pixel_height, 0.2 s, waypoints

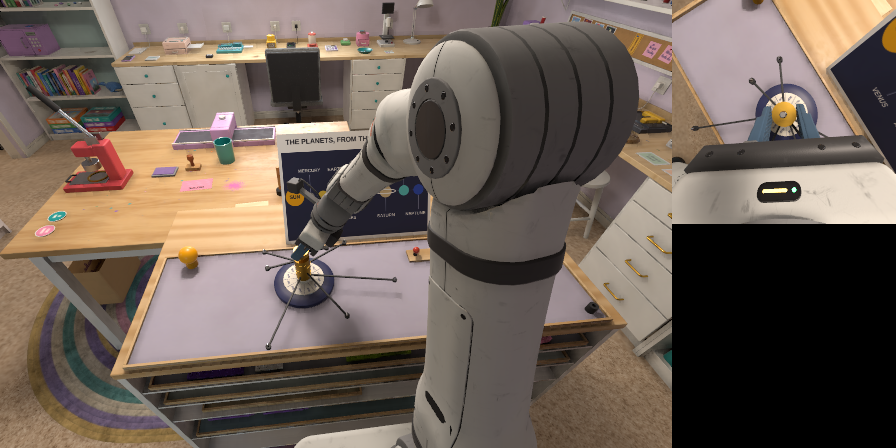R -78 524 492, -47 87 17, 35 0 94, 34. Base. Camera 658, 0 67 74, 100 0 0

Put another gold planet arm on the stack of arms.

R300250125500500500466 B500500500
